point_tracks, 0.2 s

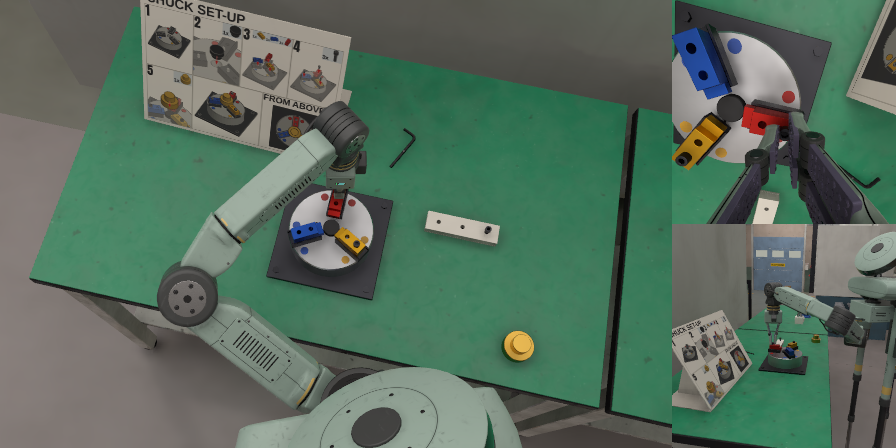R 6 -70 1393, -1 34 94, -1 -94 34, 9. Base. Camera 2256, 1 -34 -94
0: (339.1, 161.0, 1.281)
1: (338.1, 193.9, 1.389)
2: (338.0, 180.4, 1.398)
base: (0.000, 0.000, 0.000)

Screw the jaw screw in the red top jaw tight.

0: (338.6, 160.8, 1.281)
1: (335.0, 191.0, 1.391)
2: (340.1, 182.8, 1.397)
